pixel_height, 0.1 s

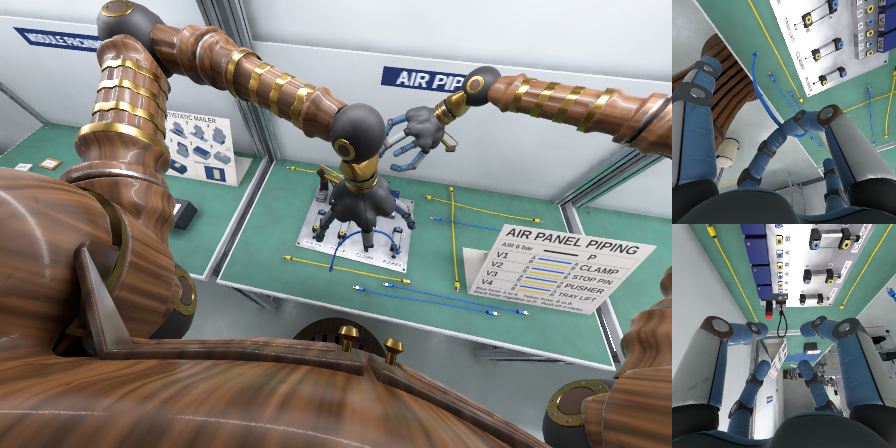R 175 529 576, -57 81 11, -73 -44 -52, 70, tips 0 -44 179, 45 0 179, 0 45 179, -45 0 179. L 72 504 273, 14 99 -4, -7 5 100, 0, tips 0 9 164, 116 0 177, 0 -8 164, -116 0 177. Base. Camera 871, 0 86 50, 100 0 0

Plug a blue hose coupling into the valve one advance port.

R389152342500500500501t500500500i500500500m500500500r500500500 L354212398498494495500t500481482i500500500m500529472r500500500
